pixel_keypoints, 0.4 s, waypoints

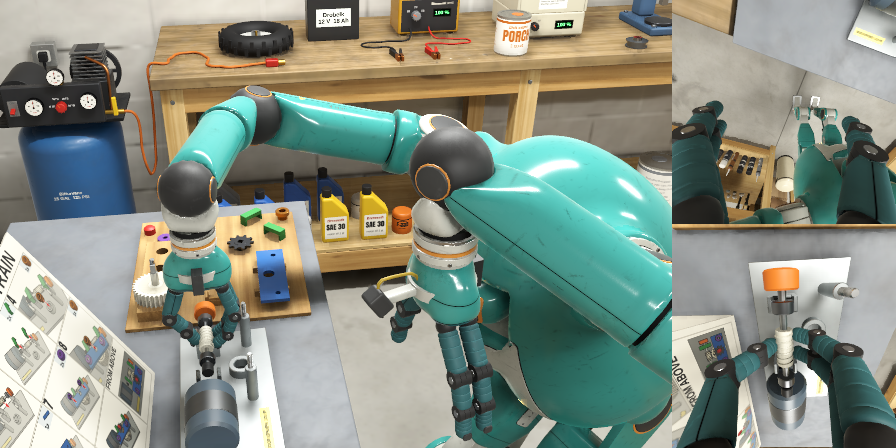R -186 157 1032, 1 86 51, 98 -10 16, 13, tips 0 -15 145, 12 15 147, -12 15 147. L 101 153 748, 1 86 51, -41 -46 78, 126, tips 0 75 145, 12 -74 147, -12 -74 147. Base. Camera 742, -1 -86 -51

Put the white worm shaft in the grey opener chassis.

R362568504364672505378670503t500511496i500491497m500491497
